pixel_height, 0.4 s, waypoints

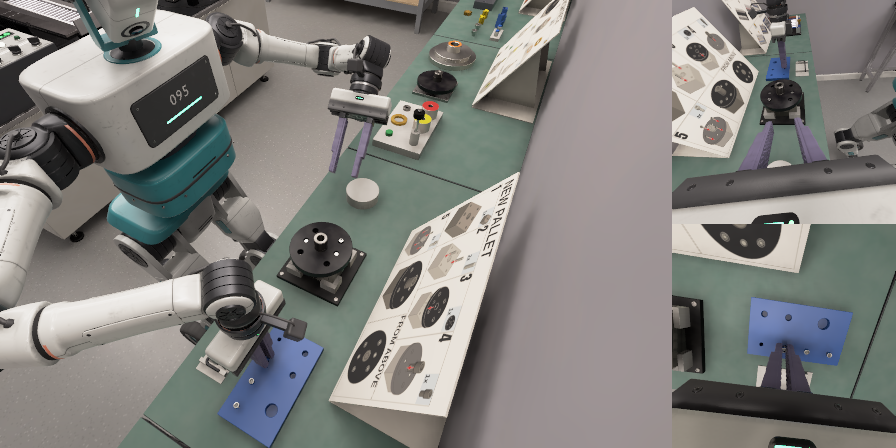R -139 658 210, 0 100 0, -47 0 -89, 8. L 11 548 579, -25 62 -75, -95 0 32, 40. Base. Camera 695, -1 79 61, 100 1 0

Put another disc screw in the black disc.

R275288140500480500492 L343168147 B500500500
